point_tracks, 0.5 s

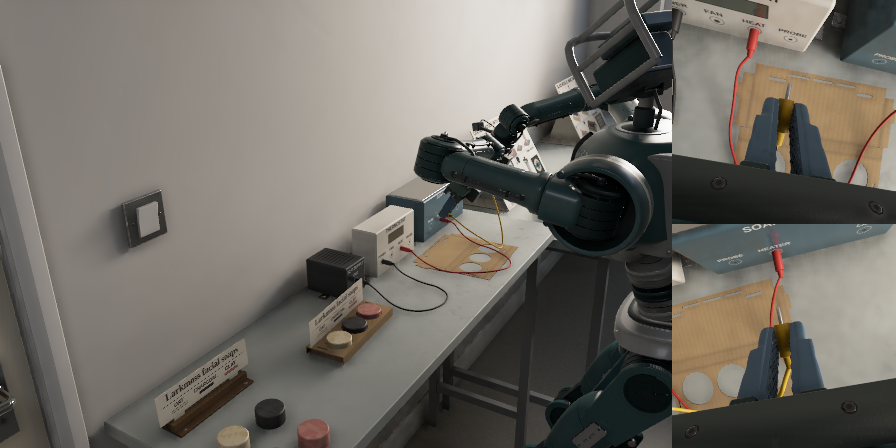R 397 -115 1805, -32 76 57, 57 -33 76, 11. L 283 -31 1676, -39 70 60, 57 -33 75, 11. Base. Camera 1604, -4 -93 -37
0: (497.4, 146.1, 1.737)
1: (475.3, 183.3, 1.793)
2: (479.8, 180.2, 1.816)
10: (468.4, 176.8, 1.604)
11: (447.1, 209.2, 1.687)
12: (441.9, 213.0, 1.664)
base: (0.000, 0.000, 0.000)

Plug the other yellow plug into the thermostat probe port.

0: (491.5, 159.5, 1.752)
1: (470.6, 195.3, 1.813)
2: (473.5, 193.2, 1.828)
10: (459.5, 194.0, 1.633)
11: (438.2, 225.7, 1.713)
12: (434.7, 228.3, 1.698)
